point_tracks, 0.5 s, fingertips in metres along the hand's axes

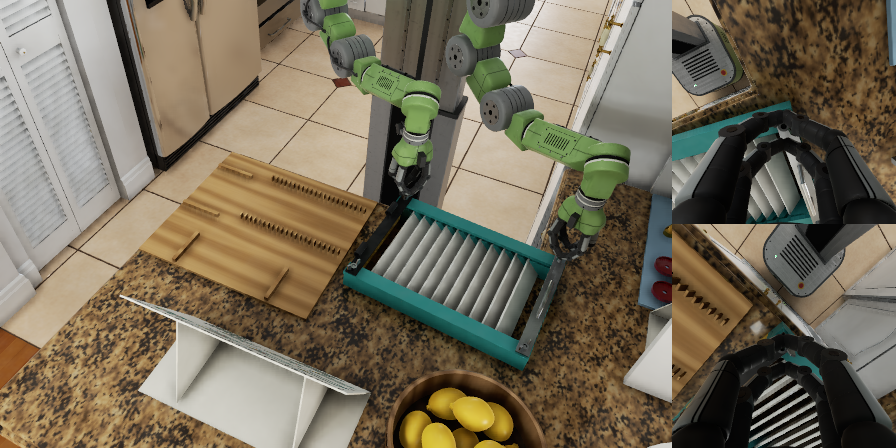R 180 -96 1429, -3 69 72, 94 -23 26, 0, tips 18 -4 145, 18 5 146, -18 5 146, -18 -4 146. L 525 58 1298, -3 70 72, 65 56 -51, 0, tips 19 3 146, 18 -6 146, -18 -4 146, -18 5 146. Base. Camera 1053, 3 -69 -72
0: (412.6, 147.1, 1.342)
1: (402.9, 185.7, 1.426)
2: (410.1, 183.9, 1.431)
3 thumb: (0.018, -0.004, 0.145)
4 index: (0.018, 0.005, 0.146)
5 middle: (-0.018, 0.005, 0.146)
6 ring: (-0.018, -0.004, 0.146)
10: (583.0, 210.7, 1.212)
11: (568.8, 250.8, 1.293)
12: (561.3, 245.7, 1.303)
13 thumb: (0.019, 0.003, 0.146)
14 index: (0.018, -0.006, 0.146)
15 middle: (-0.018, -0.004, 0.146)
16 ring: (-0.018, 0.005, 0.146)
base: (0.000, 0.000, 0.000)

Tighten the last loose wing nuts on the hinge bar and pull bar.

0: (412.9, 147.8, 1.341)
1: (406.9, 187.9, 1.421)
2: (406.4, 182.5, 1.435)
3 thumb: (0.018, 0.026, 0.123)
4 index: (0.018, -0.039, 0.109)
5 middle: (-0.018, -0.039, 0.108)
6 ring: (-0.018, 0.039, 0.109)
10: (583.2, 210.7, 1.211)
11: (568.7, 247.2, 1.299)
12: (561.2, 249.2, 1.294)
13 thumb: (0.019, -0.028, 0.122)
14 index: (0.018, 0.037, 0.110)
15 middle: (-0.018, 0.038, 0.109)
16 ring: (-0.018, -0.039, 0.108)
